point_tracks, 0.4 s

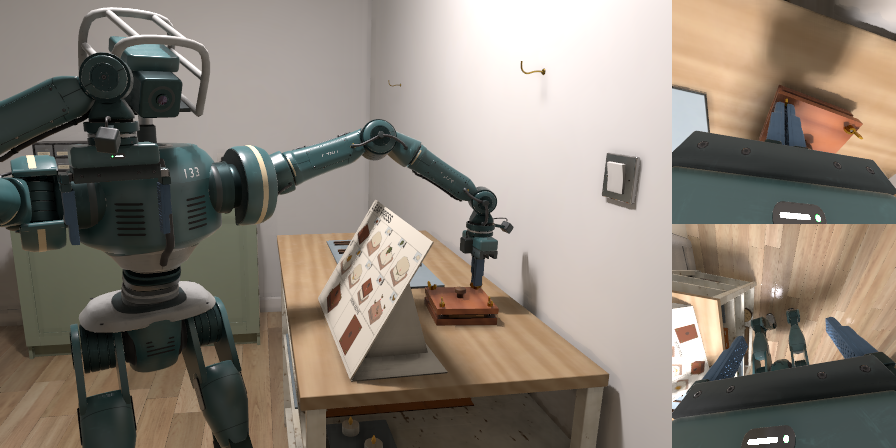R -305 8 751, 0 97 23, -85 12 -51, 110. L 359 144 1350, -1 97 23, 17 23 -96, 2. Base. Camera 516, 0 -97 -23
0: (112.5, 143.8, 0.724)
1: (166.8, 223.4, 0.785)
2: (69.8, 234.8, 0.718)
10: (478.8, 234.0, 1.323)
11: (477.5, 280.9, 1.340)
12: (473.8, 278.0, 1.361)
base: (0.000, 0.000, 0.000)

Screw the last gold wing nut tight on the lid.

0: (112.4, 143.8, 0.723)
1: (166.7, 223.4, 0.784)
2: (69.6, 234.9, 0.718)
10: (477.8, 240.5, 1.327)
11: (476.7, 287.5, 1.342)
12: (472.8, 284.2, 1.366)
